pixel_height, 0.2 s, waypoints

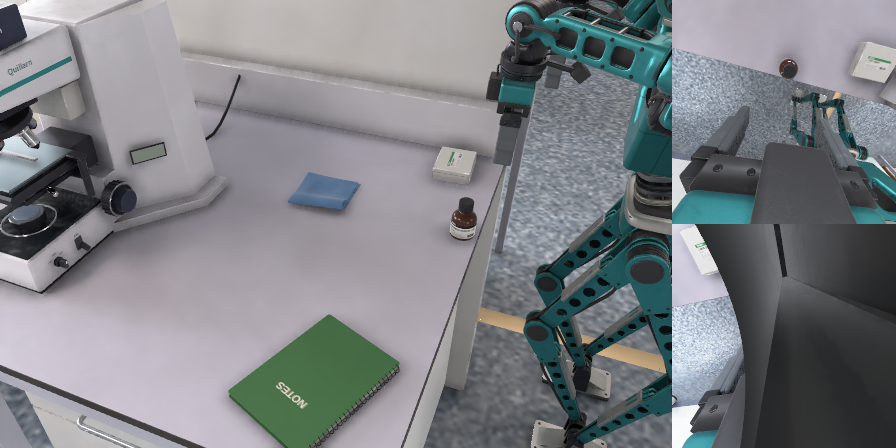R 456 507 1189, 0 100 0, 39 0 92, 94. L 284 500 886, -1 100 3, 32 -3 95, 94. Camera 716, 0 60 80, 100 1 0

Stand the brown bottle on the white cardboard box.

R554072209500500500500 L509149209503494499500
